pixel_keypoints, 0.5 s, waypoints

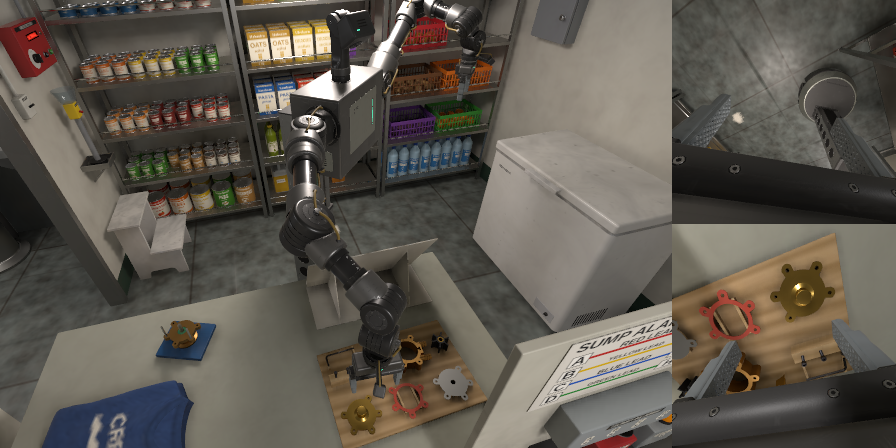R 98 400 894, 3 78 63, -98 14 -13, 100. L 542 -559 1519, 3 78 63, -46 57 -68, 110. Base. Camera 1023, -4 -78 -63

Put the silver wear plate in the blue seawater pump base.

R539697500560728500514742500 L630260500622311500628297500 B511501626
